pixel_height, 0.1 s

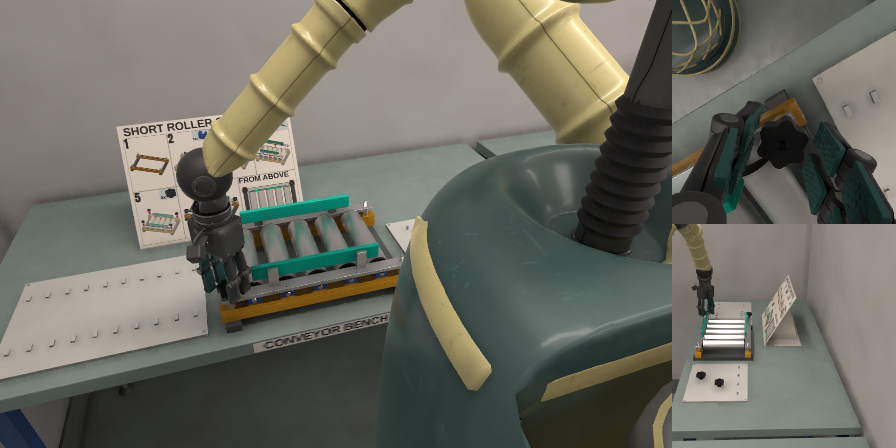R -215 563 632, 0 100 0, -86 0 51, 48. Base. Camera 659, -1 56 83, 100 2 0

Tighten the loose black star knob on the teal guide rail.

R226283096500462500500 B500500500
